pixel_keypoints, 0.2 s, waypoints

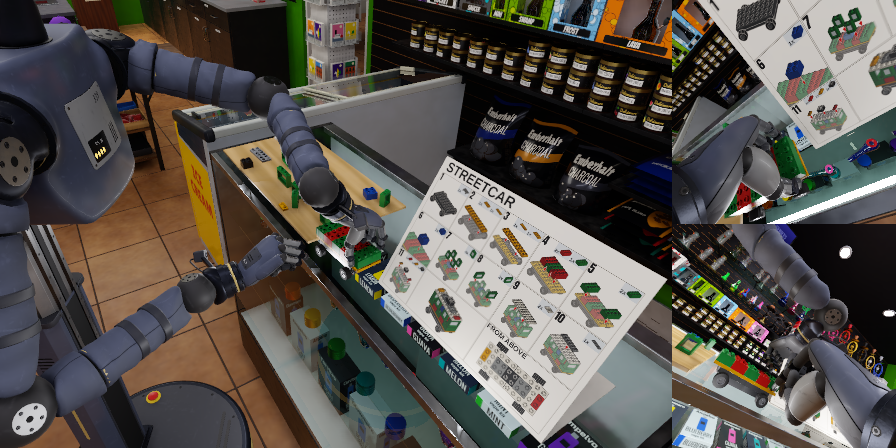R -68 68 940, 78 19 60, 45 -84 -32, 0, tips 21 44 80, 17 48 125, 6 43 74, -10 40 66, -22 39 60. L 62 66 978, 0 82 58, -82 33 -47, 38, tips 15 -10 124, 15 -82 125, 7 -45 64, -10 -42 57, -21 -42 52. Base. Camera 674, 0 -82 -58

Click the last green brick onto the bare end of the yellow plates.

R425512538471533534475521534t500501500i500500500m500500500r500500500l500500500 L530474500520550504535539497t503460490i504537490m500499499r500499499l500500499 B500500500
